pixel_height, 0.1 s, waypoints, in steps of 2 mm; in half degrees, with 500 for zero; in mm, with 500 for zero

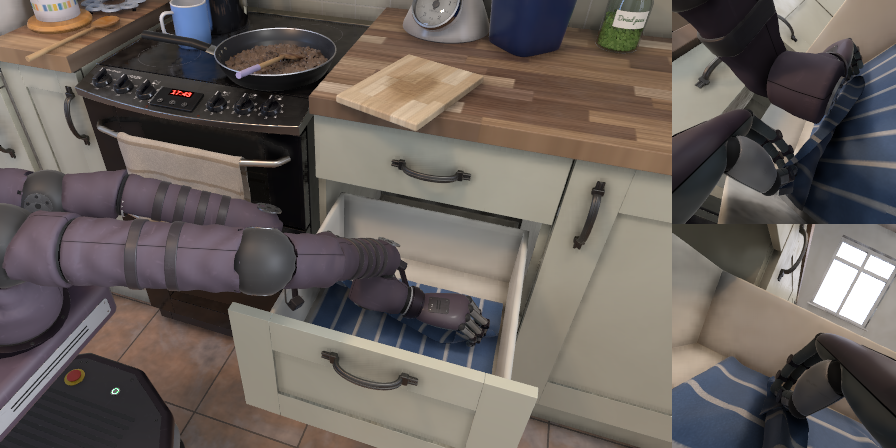R 282 892 733, 57 82 7, 80 -53 -29, 0, tips 13 42 138, 21 44 141, 4 48 141, -13 43 136, -28 45 121. L 7 818 823, 25 87 42, -85 41 -33, 0, tips 16 -37 140, 23 -46 143, 5 -42 140, -13 -43 136, -27 -45 121. Camera 1391, 0 64 77, 100 0 0

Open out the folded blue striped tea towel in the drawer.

R470337249498504519500t506527487i497482490m501487493r500500500l500500500 L337281283499506507501t503468485i494522488m500507496r500500500l500499500
